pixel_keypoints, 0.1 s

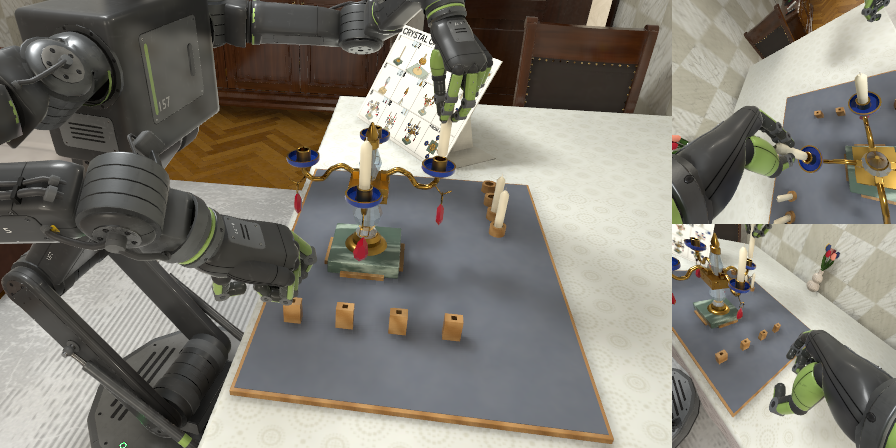R -82 75 616, -1 66 75, 96 -22 20, 26, tips 16 18 106, 16 75 107, 6 43 74, -10 40 66, -22 39 60. L 177 -178 843, -2 84 54, -37 -51 77, 8, tips 14 -32 124, 23 -52 126, 6 -58 125, -10 -43 56, -22 -42 51. Base. Camera 616, 1 -84 -54

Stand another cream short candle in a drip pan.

R419493500408603499451587501t500500500m500500500r500500500l500500500 L619220500605333496612339504t501491497i499504498m500505498r500501500l501501500 B500500500
